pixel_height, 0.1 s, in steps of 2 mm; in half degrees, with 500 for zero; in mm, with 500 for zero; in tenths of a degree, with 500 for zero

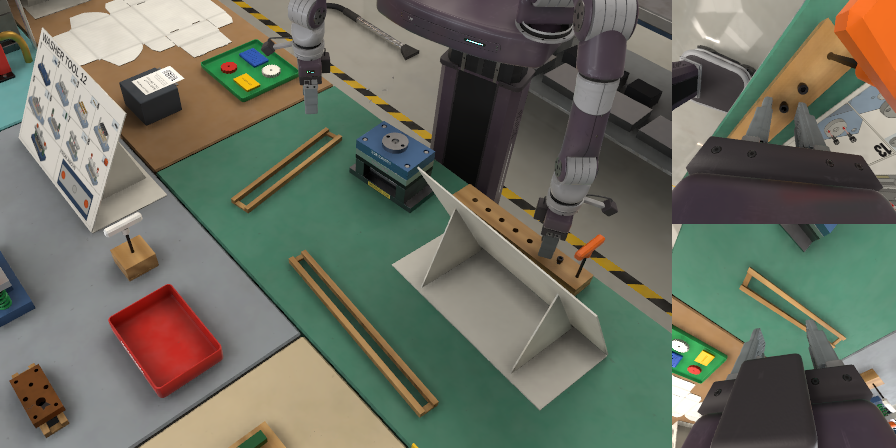R -57 942 1247, 0 100 0, 10 0 -99, 60. L 450 1069 915, 0 100 0, -36 0 -93, 33. Base. Camera 1974, 0 74 67, 100 0 0

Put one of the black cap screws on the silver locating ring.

R309098516 L546245451500500500500 B500500500
